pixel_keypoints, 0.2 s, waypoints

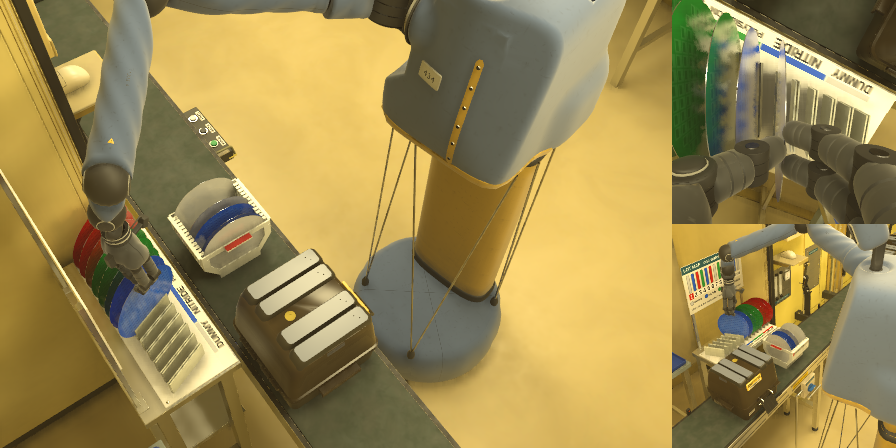R -455 129 1707, 3 58 82, 85 41 -32, 0, tips 0 -9 176, 15 8 177, -15 9 177. Base. Camera 1811, 2 -55 -84

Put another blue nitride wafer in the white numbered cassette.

R287531489297572490306579489t500515493i500489495m500489495 B500500500
